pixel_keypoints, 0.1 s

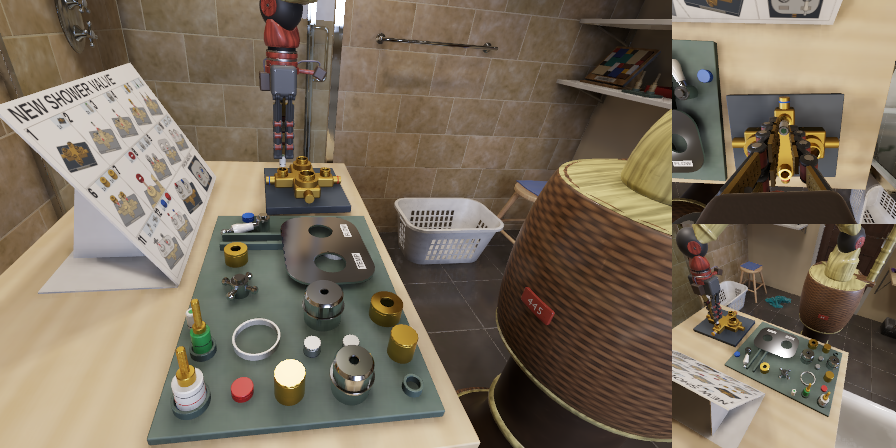R -123 -174 785, -7 87 49, -23 -49 84, 13. Camera 372, 8 -86 -51

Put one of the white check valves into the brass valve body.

R446309503447393507446387499
